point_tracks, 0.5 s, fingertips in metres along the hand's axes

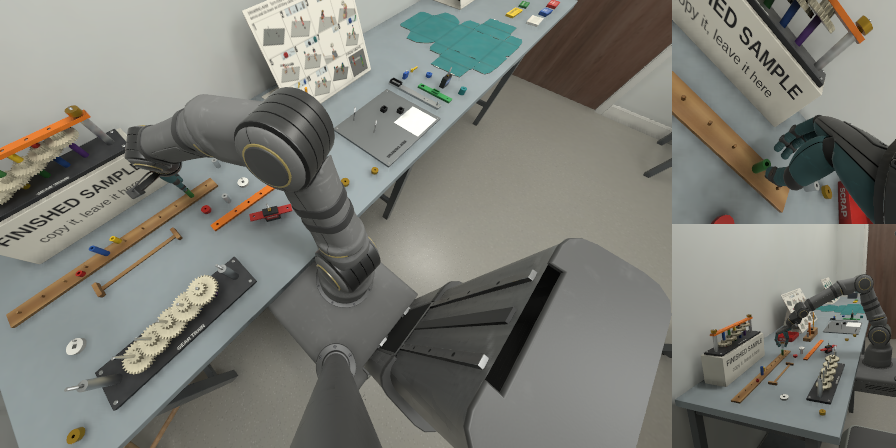R -414 -106 594, 0 44 90, -73 -62 31, 21, tips 13 22 104, 20 56 105, 5 56 105. Base. Camera 551, 0 -44 -90
0: (144.3, 149.6, 0.486)
1: (182.9, 187.4, 0.588)
2: (175.0, 178.7, 0.600)
3 thumb: (0.013, 0.022, 0.104)
4 index: (0.020, 0.056, 0.105)
5 middle: (0.005, 0.056, 0.105)
base: (0.000, 0.000, 0.000)

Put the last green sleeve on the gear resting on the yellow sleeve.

0: (149.4, 155.1, 0.500)
1: (186.4, 191.3, 0.601)
2: (178.1, 182.2, 0.615)
3 thumb: (0.013, 0.020, 0.105)
4 index: (0.020, 0.057, 0.105)
5 middle: (0.005, 0.057, 0.106)
